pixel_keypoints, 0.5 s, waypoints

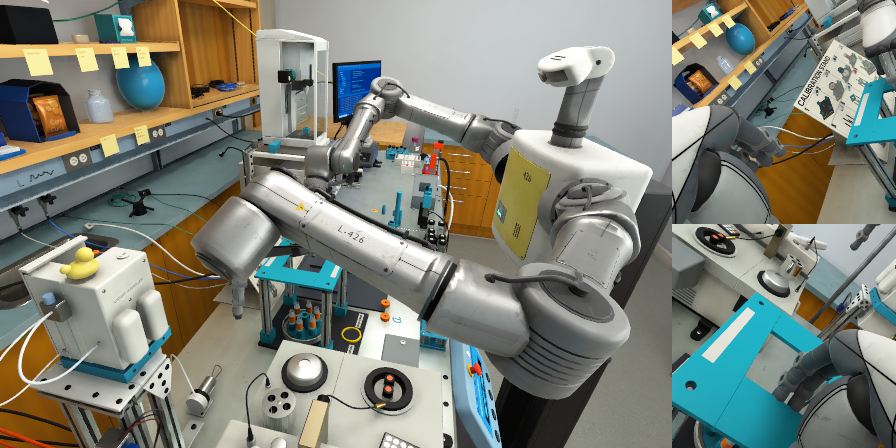R -59 58 963, -2 90 44, -28 42 -86, 46, tips 13 19 134, 26 82 135, 7 82 136, -11 47 60. L -179 100 622, -14 74 65, 44 64 -63, 104, tips 9 10 133, 25 -112 135, 6 -113 135, -11 -113 131. Base. Camera 731, 3 -89 -46

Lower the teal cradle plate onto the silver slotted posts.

R477463495480518489474532502t503542486i497477495m498478492r500499500 L393509500406627500388548500t500500500i500500500m500500500 B500500500
